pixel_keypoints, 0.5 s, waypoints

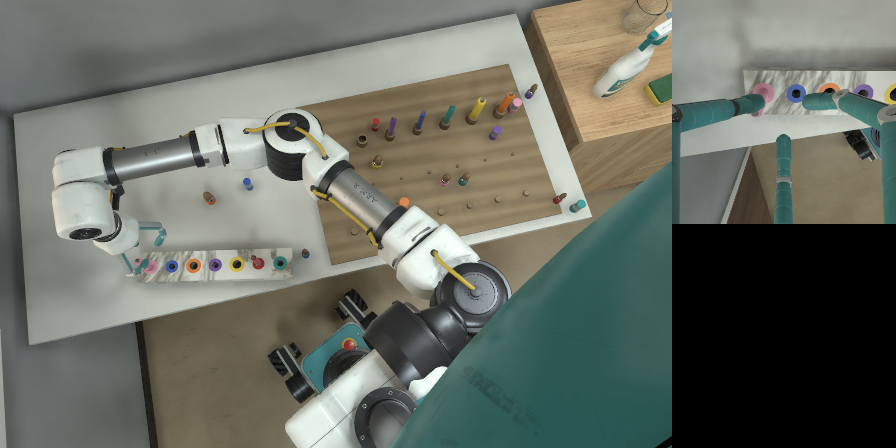R -411 55 1070, -2 25 97, 88 46 -10, 40, tips 0 -27 199, 23 13 199, -23 13 200. Base. Camera 1212, 0 -26 -97

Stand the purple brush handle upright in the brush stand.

R379442528378457525404478524t500500500i501500500m499500500 B500500500
